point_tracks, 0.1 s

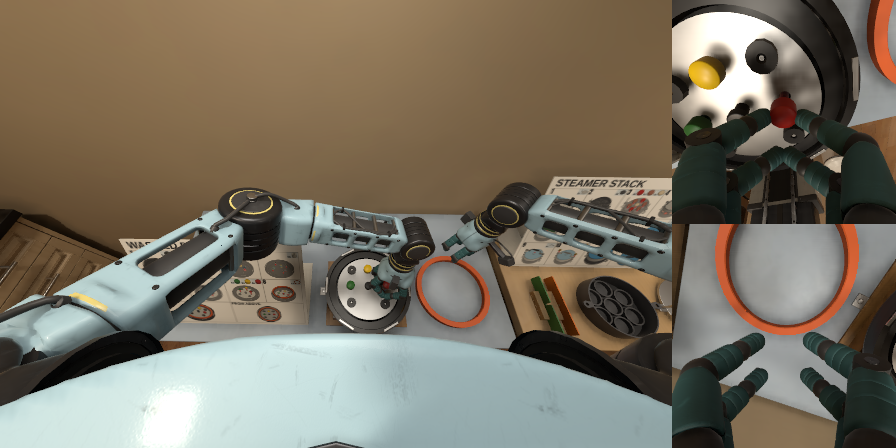R 339 72 620, 0 49 87, -91 36 -20, 32, tips 18 -24 131, 19 24 131, -19 23 131, -19 -23 131. L 136 178 608, -8 67 73, 93 32 -18, 17, tips 18 16 130, 19 -18 131, -19 -6 127, -19 5 127. Base. Head 0 60. Camera 731, 0 -49 -87
0: (482.3, 228.8, 0.515)
1: (464.9, 245.6, 0.625)
2: (449.9, 252.7, 0.614)
3: (0.018, -0.024, 0.131)
4: (0.019, 0.024, 0.131)
5: (-0.019, 0.023, 0.131)
6: (-0.019, -0.023, 0.131)
10: (398.0, 264.9, 0.520)
11: (391.9, 291.2, 0.604)
12: (378.5, 286.1, 0.611)
13: (0.018, 0.016, 0.130)
14: (0.019, -0.018, 0.131)
15: (-0.019, -0.006, 0.127)
16: (-0.019, 0.005, 0.127)
base: (0.000, 0.000, 0.000)
head: (-0.001, 1.052)

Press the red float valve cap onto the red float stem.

0: (482.3, 228.9, 0.515)
1: (464.9, 245.6, 0.625)
2: (449.9, 252.8, 0.614)
4: (0.019, 0.025, 0.131)
10: (397.9, 266.6, 0.521)
11: (389.1, 291.6, 0.607)
12: (381.1, 288.5, 0.611)
13: (0.018, 0.000, 0.124)
14: (0.019, 0.009, 0.118)
15: (-0.019, 0.006, 0.121)
16: (-0.019, -0.007, 0.121)
